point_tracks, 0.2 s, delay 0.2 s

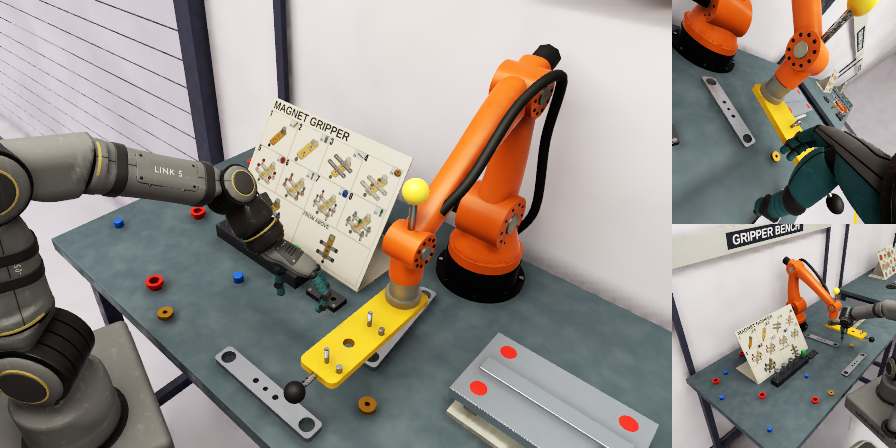R -58 119 876, -1 80 59, 92 25 -31, 60, tips 12 3 104, 18 75 105, 4 75 105. Base. Camera 782, 1 -80 -60
0: (298.1, 238.1, 0.805)
1: (278.7, 288.6, 0.888)
2: (322.1, 302.5, 0.864)
3: (0.012, 0.003, 0.104)
4: (0.018, 0.075, 0.105)
5: (0.004, 0.075, 0.105)
base: (0.000, 0.000, 0.000)

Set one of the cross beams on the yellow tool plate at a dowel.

0: (312.5, 260.0, 0.862)
1: (294.7, 303.0, 0.951)
2: (332.3, 321.2, 0.917)
3: (0.013, 0.003, 0.104)
5: (0.004, 0.076, 0.105)
